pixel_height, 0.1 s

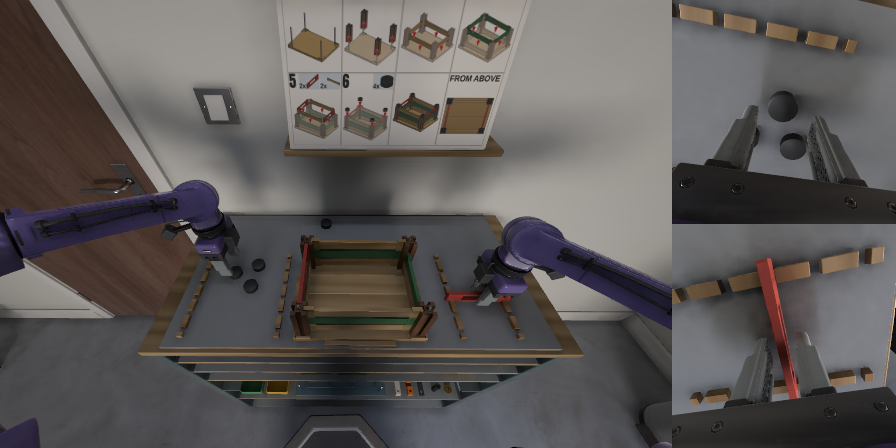R 354 550 285, 0 100 0, -1 0 -100, 26. L -276 524 365, 0 100 0, 1 0 100, 52. Base. Camera 592, 0 72 69, 100 0 0

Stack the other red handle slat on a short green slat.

R479294037500500500500 L229260067 B500500500
